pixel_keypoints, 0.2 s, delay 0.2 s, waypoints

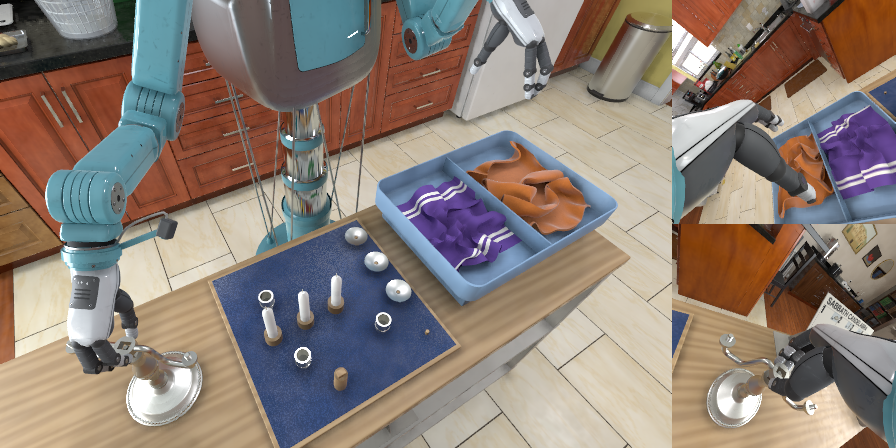R -306 175 540, -1 67 74, -9 74 -67, 20, tips 15 30 124, 24 65 125, 6 66 125. L 311 -270 693, -2 66 75, -69 -55 46, 96, tips 15 12 123, 21 -106 124, 4 -106 125. Base. Camera 713, 2 -66 -75

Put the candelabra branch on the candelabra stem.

R254621513297670502289694521t503527489i498486495m500486494 L690178500 B500500500
